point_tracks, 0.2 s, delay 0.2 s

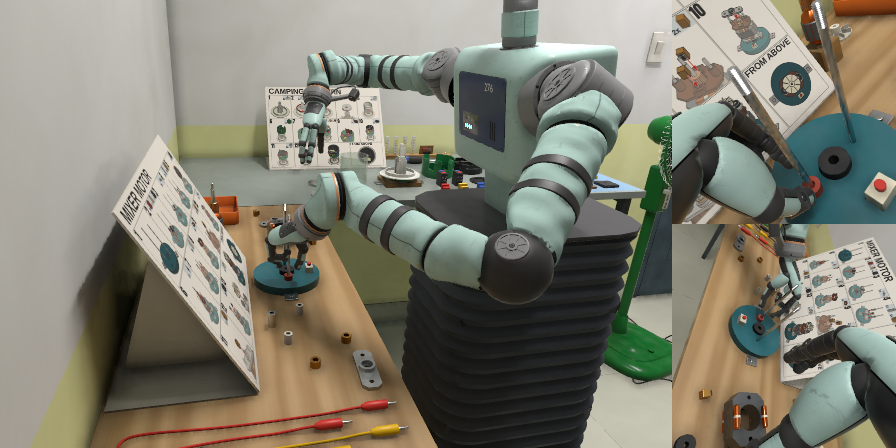R -49 -158 1108, -3 93 37, -28 34 -90, 81, tips 13 -10 103, 18 89 104, 3 90 105. L -88 73 906, 2 75 66, 99 8 -12, 11, tips 13 -23 105, 13 -57 106, 5 -36 62. Base. Camera 452, 4 -93 -36
0: (314.0, 98.5, 1.065)
1: (320.0, 148.4, 1.154)
2: (305.7, 158.0, 1.063)
3: (0.013, -0.010, 0.103)
4: (0.018, 0.089, 0.104)
5: (0.003, 0.090, 0.105)
10: (281.4, 212.9, 0.827)
11: (295.4, 263.5, 0.904)
12: (279.0, 262.0, 0.908)
13: (0.013, -0.023, 0.105)
14: (0.013, -0.057, 0.106)
15: (0.005, -0.036, 0.062)
base: (0.000, 0.000, 0.000)

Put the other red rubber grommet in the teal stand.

0: (314.0, 98.5, 1.064)
1: (320.0, 148.4, 1.153)
2: (305.7, 158.0, 1.063)
5: (0.003, 0.089, 0.105)
10: (294.7, 213.4, 0.769)
11: (308.3, 268.9, 0.844)
12: (290.7, 266.8, 0.849)
13: (0.014, -0.023, 0.105)
14: (0.013, -0.057, 0.105)
